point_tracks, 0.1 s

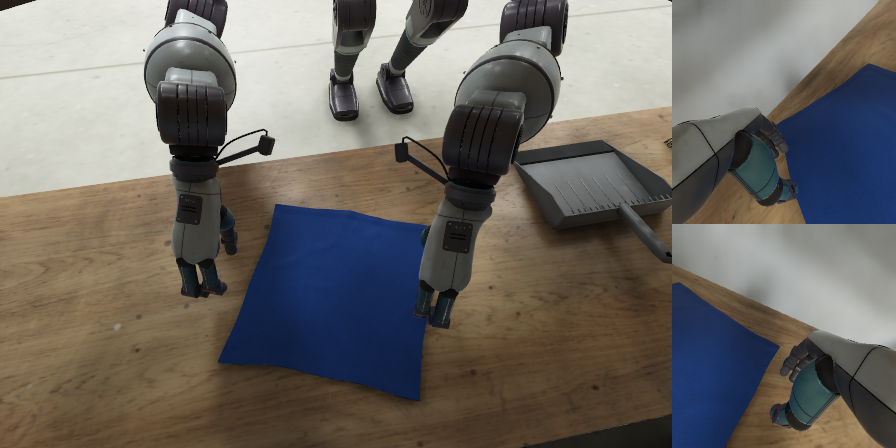R -193 71 609, 1 54 84, -19 83 -53, 50, tips 21 23 153, 30 93 154, 6 93 155. L 149 105 583, 2 55 84, 19 -82 53, 49, tips 22 -23 153, 30 -93 154, 6 -93 154. Camera 607, -1 -55 -83
0: (198.2, 226.9, 0.508)
1: (228.8, 246.9, 0.628)
2: (214.2, 283.3, 0.591)
3: (0.021, 0.023, 0.153)
4: (0.030, 0.093, 0.154)
5: (0.006, 0.093, 0.155)
10: (443.2, 252.3, 0.483)
11: (427.1, 268.6, 0.602)
12: (425.0, 307.6, 0.565)
13: (0.022, -0.023, 0.153)
14: (0.030, -0.093, 0.154)
15: (0.006, -0.093, 0.154)

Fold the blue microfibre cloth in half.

0: (200.3, 254.3, 0.488)
1: (231.4, 270.0, 0.607)
2: (216.3, 309.3, 0.570)
3: (0.022, 0.023, 0.153)
4: (0.030, 0.094, 0.154)
10: (436.3, 284.8, 0.460)
11: (420.4, 295.5, 0.579)
12: (417.7, 338.0, 0.542)
